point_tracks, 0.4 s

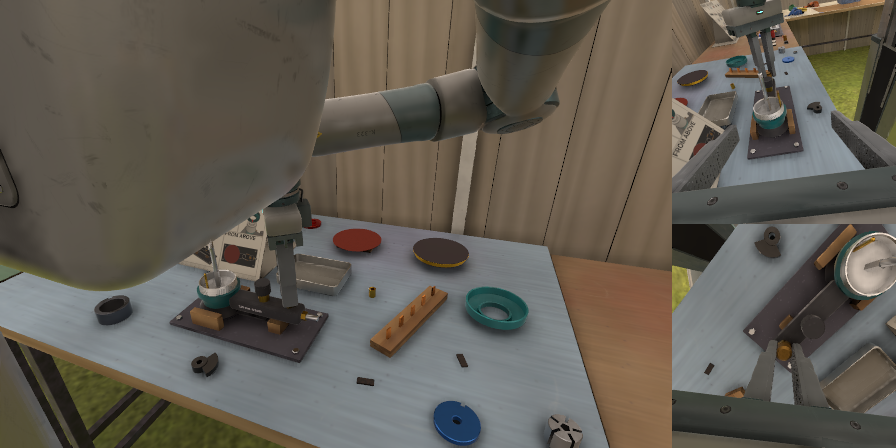R -78 115 587, 4 91 42, -24 -39 89, 20. L -342 49 633, 85 50 -16, -39 40 -83, 128. Base. Camera 431, -2 -91 -42
0: (280.5, 227.1, 0.538)
1: (289.3, 299.6, 0.570)
2: (286.3, 285.9, 0.605)
10: (93.4, 217.2, 0.652)
11: (105.2, 271.7, 0.571)
12: (175.1, 233.1, 0.694)
base: (0.000, 0.000, 0.000)

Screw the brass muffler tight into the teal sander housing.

0: (281.0, 226.9, 0.538)
1: (281.0, 298.2, 0.574)
2: (294.2, 286.8, 0.602)
10: (93.5, 217.1, 0.652)
11: (105.2, 271.6, 0.571)
12: (175.1, 233.1, 0.694)
